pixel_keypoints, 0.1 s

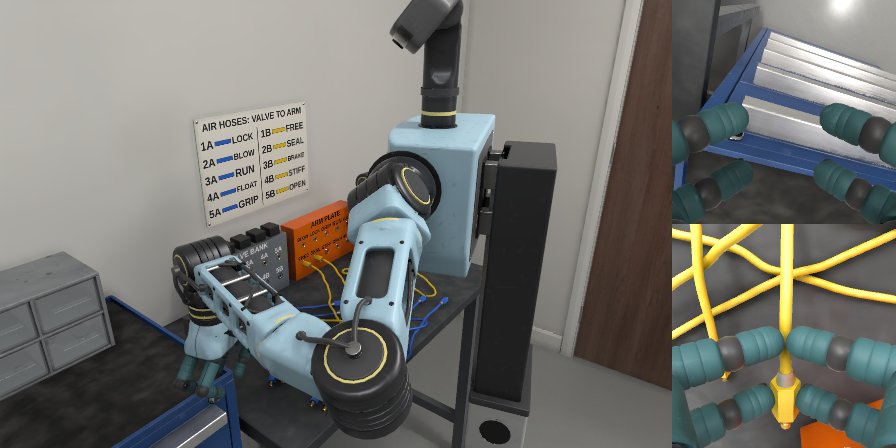R 126 74 1620, 9 97 25, -90 18 -41, 0, tips 19 -7 110, 19 9 110, -19 14 108, -19 -13 109. L -183 260 757, 2 93 37, -37 35 -86, 34, tips 19 25 110, 19 -25 109, -19 -25 109, -19 25 110. Base. Camera 1549, -2 -93 -37

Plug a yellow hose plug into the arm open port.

R534479500537530498534531501t500505497i500494496m500496498r500505497 L376646500373761497395725503t500500500i500500500m500499500r500501500 B500500500
